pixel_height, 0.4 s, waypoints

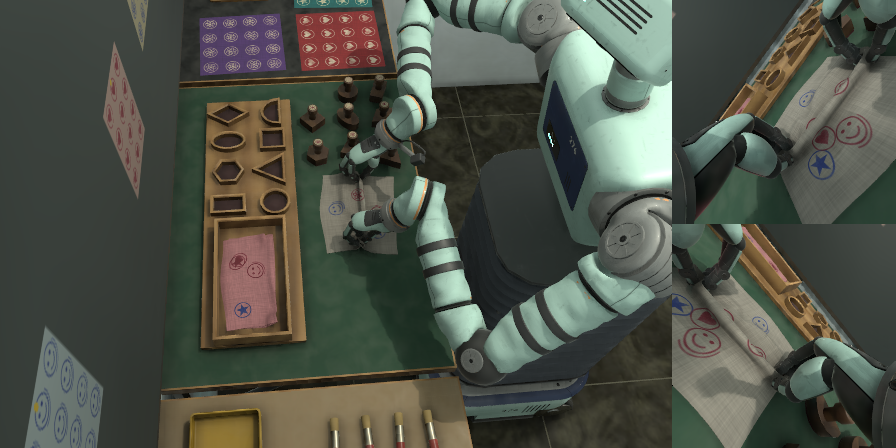R 87 1083 803, 0 100 0, -99 0 -13, 2, tips 14 37 102, 19 47 105, 3 56 103. L 91 1083 644, 0 100 -1, 99 0 -11, 0, tips 11 -39 101, 20 -44 105, 3 -51 103. Base. Camera 1095, 3 85 53, 100 -3 0

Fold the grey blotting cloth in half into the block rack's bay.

R360176011500500500498t502515494i498486494m500499500 L363239011500500500500t504487494i496513494m500501499 B500500500
